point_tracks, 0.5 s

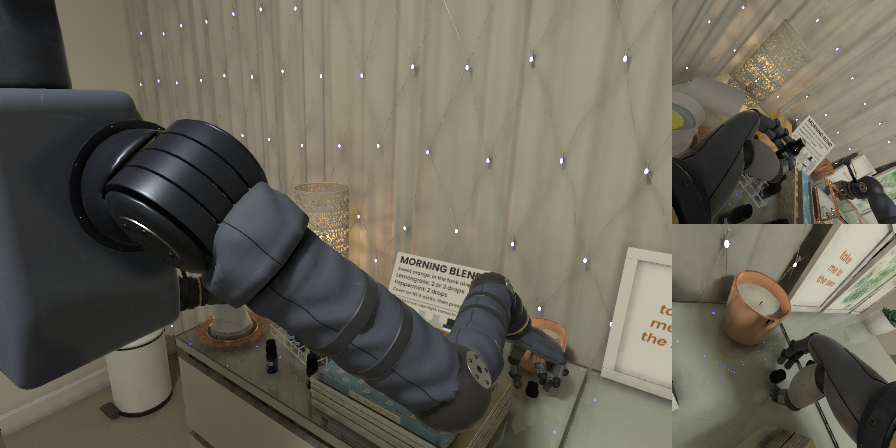R 375 302 795, 1 96 28, 100 -1 2, 35, tips 15 21 124, 24 72 125, 6 72 125, -10 41 66, -21 39 59. L -135 124 880, 99 10 -14, -16 21 -97, 18, tips 16 -31 124, 24 -64 125, 6 -63 125, -10 -43 56, -22 -42 51. Base. Camera 545, -1 -96 -28
0: (539.6, 324.8, 0.761)
1: (516.9, 381.0, 0.794)
2: (545.5, 380.4, 0.796)
3: (0.015, 0.021, 0.124)
4: (0.024, 0.072, 0.125)
5: (0.006, 0.072, 0.125)
6: (-0.010, 0.041, 0.066)
7: (-0.021, 0.039, 0.059)
10: (217.8, 274.9, 0.897)
11: (268.7, 284.5, 0.862)
12: (274.1, 278.4, 0.898)
13: (0.016, -0.031, 0.124)
14: (0.024, -0.064, 0.125)
15: (0.006, -0.063, 0.125)
16: (-0.010, -0.043, 0.056)
17: (-0.022, -0.042, 0.051)
base: (0.000, 0.000, 0.000)

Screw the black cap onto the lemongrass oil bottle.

0: (538.7, 328.6, 0.764)
1: (521.3, 384.2, 0.798)
2: (539.7, 383.8, 0.798)
3: (0.015, 0.030, 0.125)
4: (0.024, 0.061, 0.126)
5: (0.006, 0.060, 0.126)
6: (-0.010, 0.040, 0.065)
10: (217.8, 274.9, 0.897)
11: (269.7, 283.2, 0.869)
12: (273.0, 279.5, 0.891)
13: (0.018, -0.062, 0.111)
14: (0.022, -0.047, 0.119)
15: (0.005, -0.047, 0.117)
17: (-0.021, -0.041, 0.052)
